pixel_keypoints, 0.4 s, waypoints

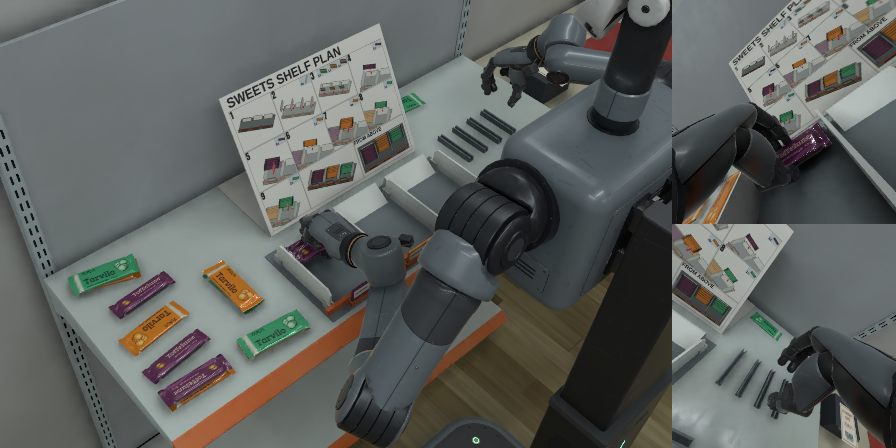R 361 -284 1714, -3 68 73, -66 -56 50, 42, tips 17 17 124, 26 76 125, 6 76 125, -13 40 67. L -33 36 1556, -34 34 87, 58 81 -9, 31, tips 16 -21 124, 25 -68 125, 6 -69 125, -14 -43 57. Base. Camera 1194, 3 -69 -73

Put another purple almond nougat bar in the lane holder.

R674236500675316499651294501t500500500i501500500m500500500r500500499 L503494499491544499474508499t500504500i500495500m500495500r500501501 B500500500
